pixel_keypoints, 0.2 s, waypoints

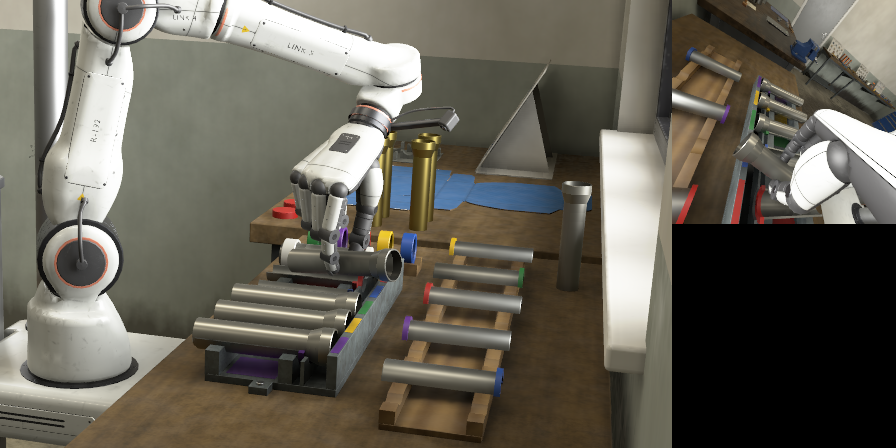R 9 50 1622, -6 97 24, -58 16 -80, 16, tips 21 39 176, 22 90 178, 9 64 90, -14 61 80, -31 59 72. Camera 495, 5 -97 -23

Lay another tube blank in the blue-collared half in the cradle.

R507419496503538492496542500t502523494i503479493m500500500r500500500l501499500
